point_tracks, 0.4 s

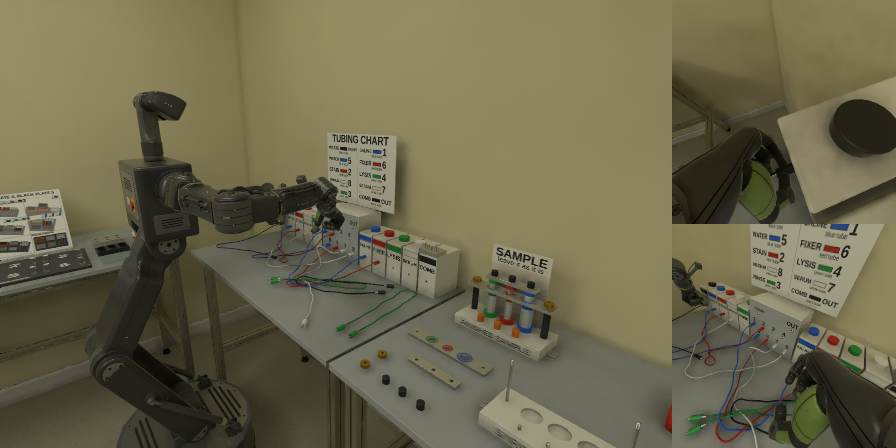R -52 25 1245, -34 79 51, 59 -24 77, 17, tips 17 24 106, 17 69 108, 6 43 74, -10 40 66, -21 39 60. L -284 7 1923, 51 82 25, 60 -13 -79, 1, tips 16 -34 106, 18 -57 109, 6 -45 63, -10 -43 56, -22 -42 51. Base. Camera 1445, -1 -96 -28
0: (331.7, 201.4, 1.184)
1: (316.2, 231.8, 1.231)
2: (323.1, 229.0, 1.260)
3: (0.017, 0.024, 0.106)
4: (0.017, 0.069, 0.108)
5: (0.006, 0.043, 0.074)
6: (-0.010, 0.040, 0.066)
7: (-0.021, 0.039, 0.060)
10: (268.0, 205.1, 1.893)
11: (281.7, 224.0, 1.914)
12: (279.7, 224.5, 1.931)
13: (0.016, -0.034, 0.106)
14: (0.018, -0.057, 0.109)
15: (0.006, -0.045, 0.063)
16: (-0.010, -0.043, 0.056)
17: (-0.022, -0.042, 0.051)
base: (0.000, 0.000, 0.000)

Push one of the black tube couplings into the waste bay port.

0: (332.1, 201.5, 1.186)
1: (316.6, 231.9, 1.232)
2: (323.4, 229.1, 1.261)
3: (0.017, 0.024, 0.107)
7: (-0.022, 0.039, 0.060)
10: (267.5, 205.2, 1.890)
11: (281.2, 224.1, 1.912)
12: (279.3, 224.6, 1.928)
13: (0.019, -0.050, 0.098)
14: (0.022, -0.039, 0.096)
17: (-0.021, -0.041, 0.051)
base: (0.000, 0.000, -0.001)
